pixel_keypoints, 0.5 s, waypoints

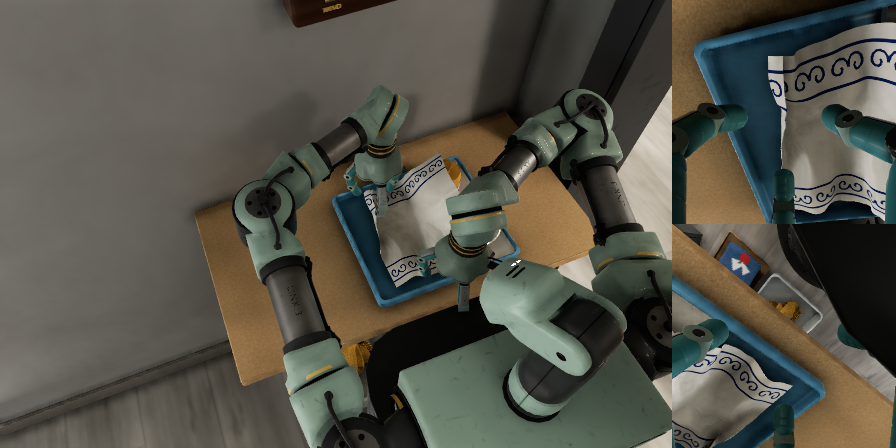R 215 108 984, 4 53 85, -86 46 -24, 89, tips 0 -53 147, 45 26 147, -45 26 147. L 83 -59 1127, 1 56 83, 79 -52 34, 62, tips 0 39 147, 34 -20 147, -34 -20 147. Base. Camera 1006, -5 -54 -84

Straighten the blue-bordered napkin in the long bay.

R604532528611562523580589533t500516500i480489500m520489500 L547387517552441513515456505t500503500i503498500m497498500 B500500500
